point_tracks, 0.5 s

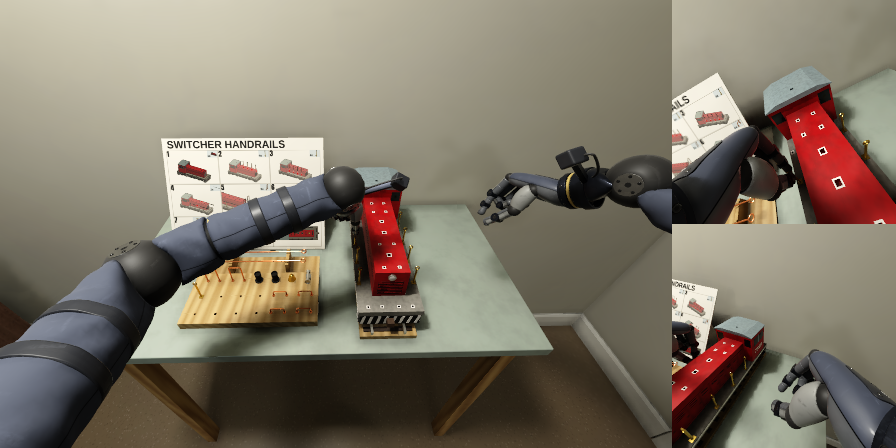R 310 -20 580, -50 61 62, -2 -72 70, 4, tips 15 32 125, 16 60 125, 6 43 74, -10 40 66, -21 39 59. L 43 8 669, 17 71 69, 14 67 -73, 0, tips 16 -37 125, 17 -51 125, 7 -44 68, -10 -41 60, -21 -40 54. Base. Camera 1377, 0 -76 -65
0: (541.4, 170.9, 0.506)
1: (488.3, 217.5, 0.571)
2: (483.7, 209.2, 0.588)
3: (0.015, 0.032, 0.125)
4: (0.016, 0.060, 0.125)
5: (0.006, 0.043, 0.074)
6: (-0.010, 0.040, 0.066)
7: (-0.021, 0.039, 0.059)
10: (346.2, 185.7, 0.587)
11: (354.1, 229.1, 0.662)
12: (352.5, 223.3, 0.676)
13: (0.016, -0.037, 0.125)
14: (0.017, -0.051, 0.125)
15: (0.007, -0.044, 0.068)
16: (-0.010, -0.041, 0.060)
17: (-0.021, -0.040, 0.054)
base: (0.000, 0.000, 0.000)

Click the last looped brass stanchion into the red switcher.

0: (541.2, 170.9, 0.506)
1: (488.2, 217.4, 0.572)
2: (483.5, 209.2, 0.589)
3: (0.015, 0.032, 0.124)
4: (0.015, 0.060, 0.125)
5: (0.006, 0.044, 0.074)
6: (-0.010, 0.040, 0.067)
10: (346.5, 175.3, 0.571)
11: (354.8, 221.9, 0.644)
12: (352.6, 214.4, 0.663)
13: (0.015, -0.032, 0.125)
14: (0.016, -0.061, 0.125)
15: (0.007, -0.043, 0.072)
16: (-0.010, -0.039, 0.064)
17: (-0.021, -0.038, 0.057)
